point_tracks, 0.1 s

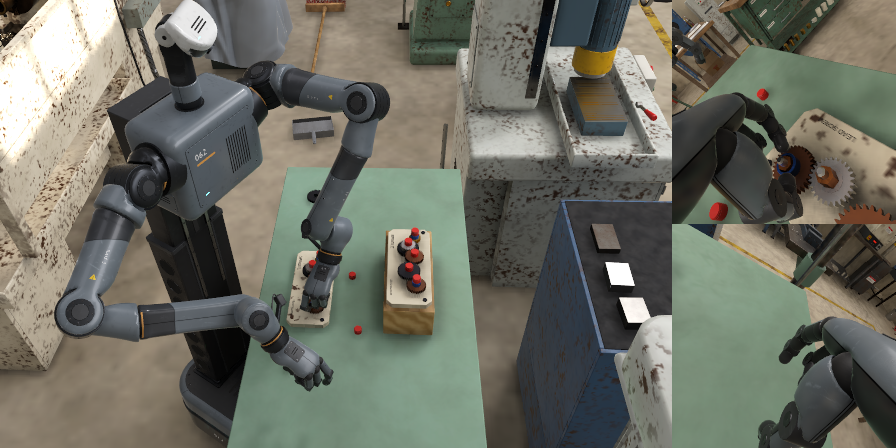R -64 356 1417, 5 71 70, 88 30 -37, 43, tips 17 6 120, 27 87 121, 6 44 75, -13 40 67. L -54 217 1668, 1 72 70, 40 -64 65, 13, tips 17 -25 108, 25 -64 110, 6 -45 63, -14 -43 56. Base. Camera 1358, -5 -71 -70
0: (302.6, 347.3, 1.333)
1: (295.4, 371.8, 1.428)
2: (318.9, 382.3, 1.405)
3: (0.017, 0.006, 0.120)
4: (0.027, 0.087, 0.121)
5: (0.006, 0.044, 0.075)
6: (-0.013, 0.040, 0.067)
10: (313.3, 273.9, 1.585)
11: (317.5, 298.6, 1.679)
12: (312.4, 307.4, 1.657)
13: (0.017, -0.025, 0.108)
14: (0.025, -0.064, 0.110)
15: (0.006, -0.045, 0.063)
16: (-0.014, -0.043, 0.056)
base: (0.000, 0.000, 0.000)

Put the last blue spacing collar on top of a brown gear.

0: (302.7, 347.3, 1.333)
1: (295.4, 371.7, 1.428)
2: (319.0, 382.4, 1.405)
3: (0.016, 0.007, 0.120)
4: (0.027, 0.086, 0.121)
6: (-0.013, 0.040, 0.066)
10: (312.3, 268.4, 1.569)
11: (317.5, 292.7, 1.666)
12: (311.3, 303.2, 1.640)
13: (0.017, -0.022, 0.108)
14: (0.026, -0.070, 0.109)
15: (0.006, -0.045, 0.069)
16: (-0.014, -0.040, 0.062)
